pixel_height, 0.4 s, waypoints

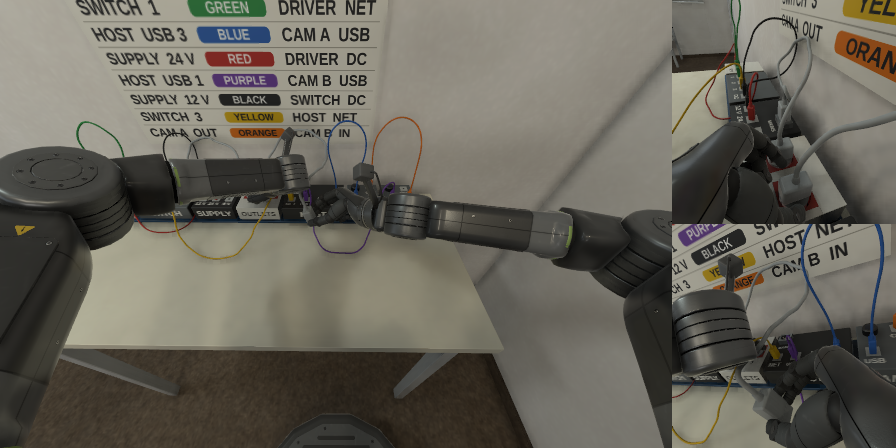R -51 347 379, -84 55 1, 3 3 100, 19, tips 15 27 124, 23 61 125, 7 62 124, -10 43 56, -22 41 51. L -199 389 540, -2 78 63, 100 5 -4, 28, tips 15 -17 124, 15 -76 125, 7 -44 73, -10 -41 63, -22 -40 57. Base. Head 0 35. Camera 467, 0 70 71, 100 0 0

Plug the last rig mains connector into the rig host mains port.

R313215119499500500485t506517495i499492498m499493498r500499500l500500500 L262177132500500500499t501499500i500501500m500500500r500500502l500500501 B500500500
